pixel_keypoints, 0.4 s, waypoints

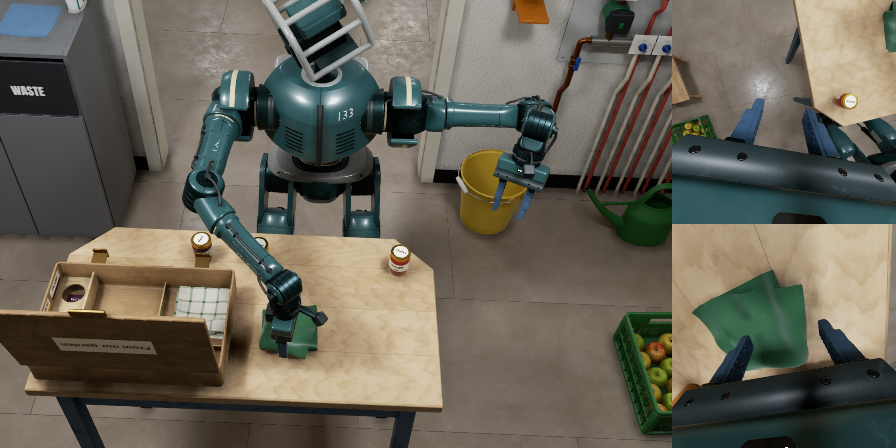R -114 264 1803, -2 62 79, -16 77 -61, 84. L 396 -33 1751, -20 86 47, -89 -35 27, 50. Base. Camera 1586, 3 -66 -75

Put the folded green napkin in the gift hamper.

R451638518457649517448705517 L687407500 B500500500
